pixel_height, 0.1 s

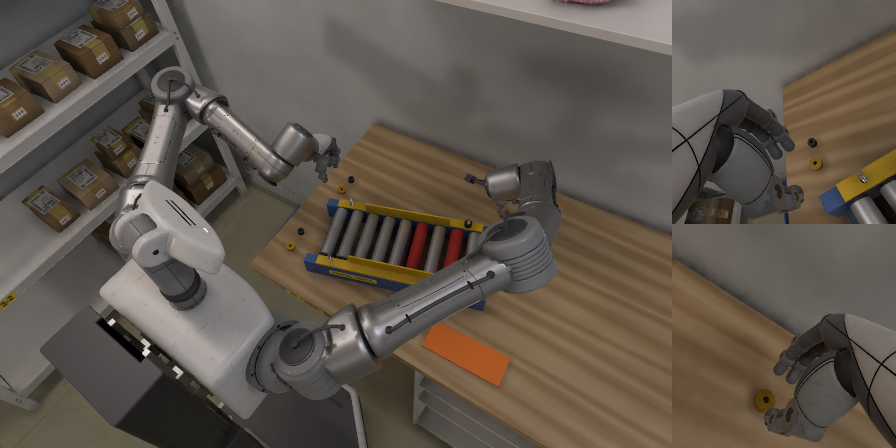R 339 1048 785, 0 100 0, 66 0 75, 37, tips 14 24 134, 26 78 136, 6 77 135, -11 43 71. L -133 922 850, -1 100 0, -32 0 -95, 39, tips 14 -23 134, 26 -77 135, 7 -78 136, -11 -43 71. Base. Camera 1103, -10 80 59, 99 12 0

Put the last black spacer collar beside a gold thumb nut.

R507197092500500500501t500500500i499501500m500501500r500501499 L328169180t500500500m500500500r500500500
